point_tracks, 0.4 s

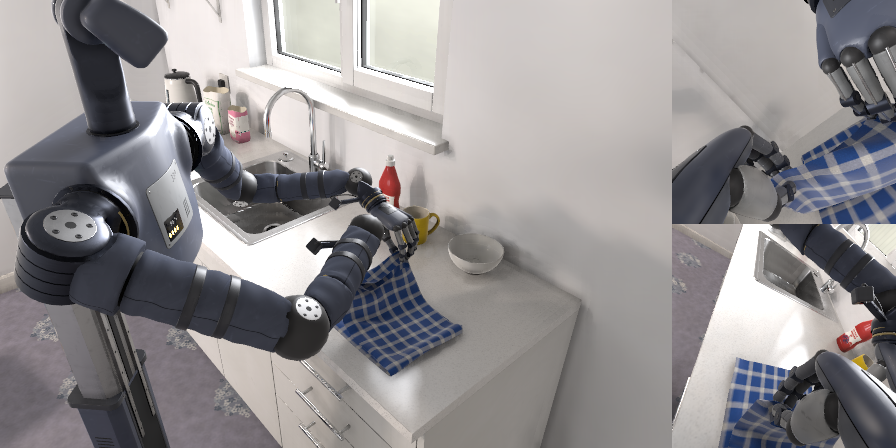R 25 133 1206, 3 85 52, -23 -50 83, 0, tips 16 42 122, 21 57 124, 4 58 124, -12 54 122, -27 56 109. L 159 79 1289, 28 94 20, -56 -1 83, 2, tips 16 -41 122, 21 -58 124, 4 -58 125, -13 -54 121, -28 -57 109. Camera 1789, -3 -85 -52
0: (344.6, 236.8, 1.143)
1: (346.7, 282.8, 1.197)
2: (344.5, 277.7, 1.214)
3: (0.016, 0.042, 0.122)
4: (0.021, 0.057, 0.124)
5: (0.004, 0.058, 0.124)
6: (-0.012, 0.054, 0.122)
7: (-0.027, 0.056, 0.109)
10: (386.5, 209.3, 1.265)
11: (396.2, 254.7, 1.298)
12: (402.0, 255.2, 1.280)
13: (0.016, -0.041, 0.122)
14: (0.021, -0.058, 0.124)
15: (0.004, -0.058, 0.125)
16: (-0.013, -0.054, 0.121)
17: (-0.028, -0.057, 0.109)

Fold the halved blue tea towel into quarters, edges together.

0: (338.8, 243.4, 1.170)
1: (341.1, 288.2, 1.223)
2: (339.0, 283.0, 1.240)
3: (0.016, 0.045, 0.121)
4: (0.021, 0.055, 0.124)
5: (0.004, 0.057, 0.123)
10: (379.5, 214.6, 1.296)
11: (390.5, 259.1, 1.325)
12: (395.6, 259.4, 1.308)
13: (0.016, -0.045, 0.121)
14: (0.021, -0.055, 0.123)
15: (0.004, -0.056, 0.124)
